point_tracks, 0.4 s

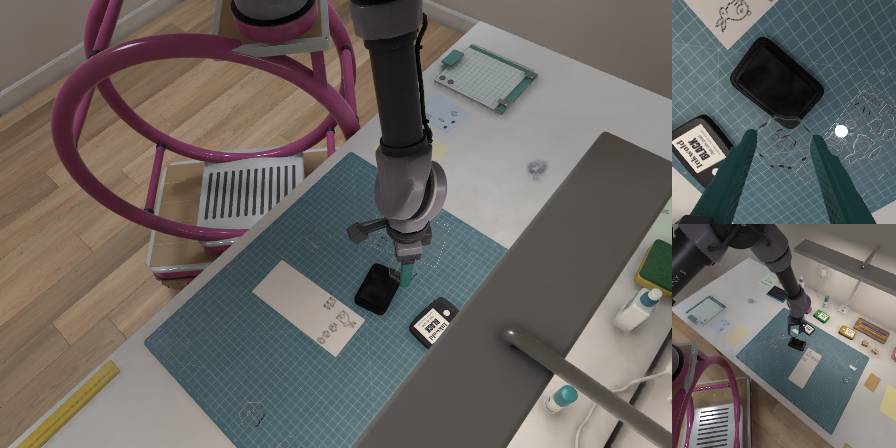R 123 79 879, 8 53 84, -9 -84 54, 50. Camera 857, -8 -53 -84
0: (404.3, 232.4, 0.778)
1: (404.5, 282.7, 0.860)
2: (398.1, 249.4, 0.898)

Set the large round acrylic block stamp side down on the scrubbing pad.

0: (459.3, 217.8, 0.784)
1: (455.6, 267.7, 0.868)
2: (445.2, 238.3, 0.903)
